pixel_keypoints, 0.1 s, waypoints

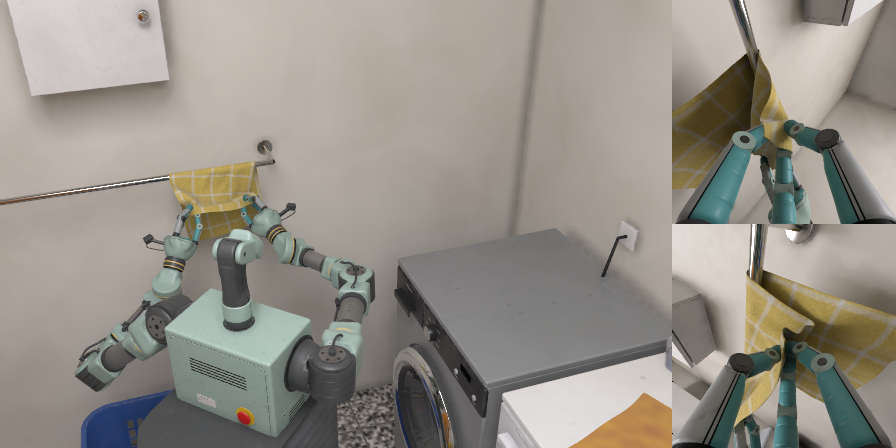R -271 -71 2121, -61 -63 49, -25 74 63, 0, tips 0 -6 147, 9 3 150, 0 7 147. L -420 -38 2022, 21 -93 31, -21 -35 -91, 0, tips 0 8 148, 4 -5 147, -6 -4 148. Camera 2064, -2 -86 -50

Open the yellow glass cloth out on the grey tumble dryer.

R432493495412444489408467502t500528481i463481468m530476469 L343528494349464486358476504t500470480i468520470m534520468
